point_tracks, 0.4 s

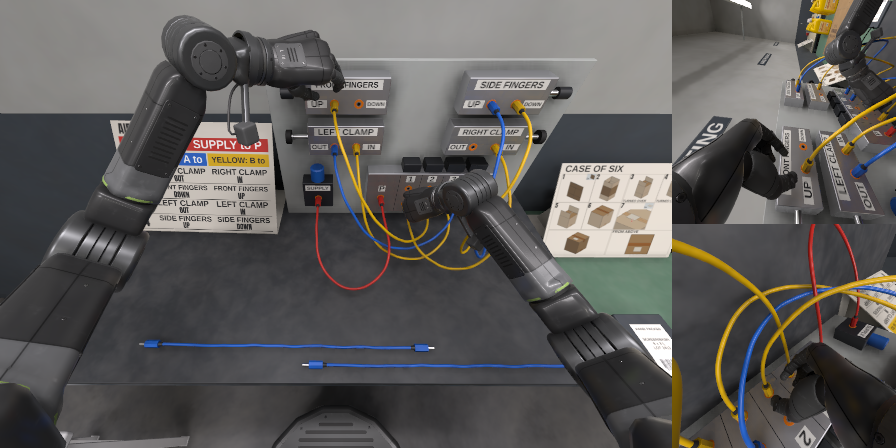R 231 -45 727, 36 -18 91, -86 32 40, 13, tips 15 27 125, 15 67 125, 7 43 73, -10 40 65, -22 39 59. L -20 -241 501, 23 -12 97, -94 23 25, 14, tips 15 -26 124, 15 -67 126, 6 -44 74, -10 -41 66, -22 -40 59. Base. Head 0 48. Camera 619, 0 -67 -75
0: (418.8, 212.6, 0.618)
1: (428.9, 203.7, 0.721)
2: (416.4, 208.1, 0.734)
3: (0.015, 0.027, 0.125)
4: (0.015, 0.067, 0.125)
5: (0.007, 0.043, 0.073)
6: (-0.010, 0.040, 0.065)
7: (-0.022, 0.039, 0.059)
10: (300.8, 60.3, 0.385)
11: (315.4, 93.6, 0.505)
12: (333.0, 86.9, 0.497)
13: (0.015, -0.026, 0.124)
14: (0.015, -0.067, 0.126)
15: (0.006, -0.044, 0.074)
16: (-0.010, -0.041, 0.066)
17: (-0.022, -0.040, 0.059)
base: (0.000, 0.000, 0.000)
head: (0.000, 0.838)

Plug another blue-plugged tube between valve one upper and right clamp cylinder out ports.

0: (417.9, 212.6, 0.603)
1: (428.5, 203.6, 0.705)
2: (415.7, 208.1, 0.719)
3: (0.015, 0.026, 0.124)
4: (0.015, 0.068, 0.125)
5: (0.007, 0.044, 0.074)
6: (-0.010, 0.040, 0.066)
7: (-0.021, 0.039, 0.060)
10: (300.9, 60.3, 0.385)
11: (315.4, 93.7, 0.506)
12: (333.1, 87.0, 0.497)
17: (-0.021, -0.040, 0.059)
